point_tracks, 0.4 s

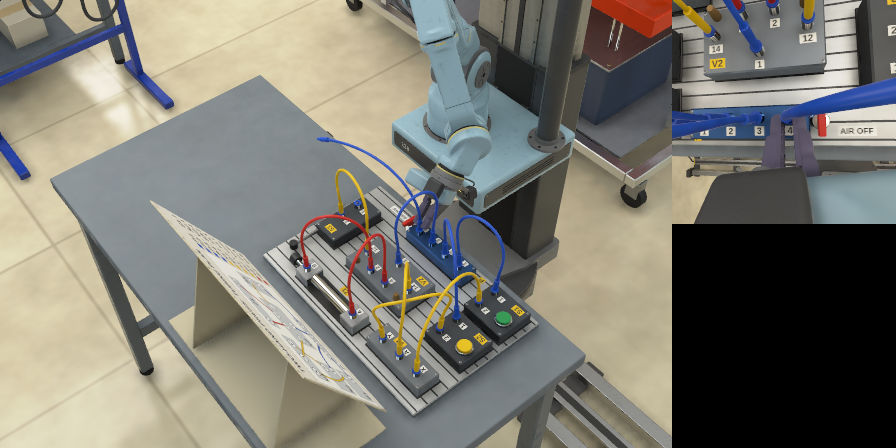R 182 -5 1778, -43 86 27, -71 -50 50, 9. Base. Camera 1398, -5 -67 -74
0: (450.3, 169.6, 1.746)
1: (428.6, 224.3, 1.771)
2: (418.1, 217.3, 1.785)
base: (0.000, 0.000, 0.000)

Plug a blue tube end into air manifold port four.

0: (449.7, 170.4, 1.748)
1: (427.0, 224.0, 1.776)
2: (419.5, 219.1, 1.786)
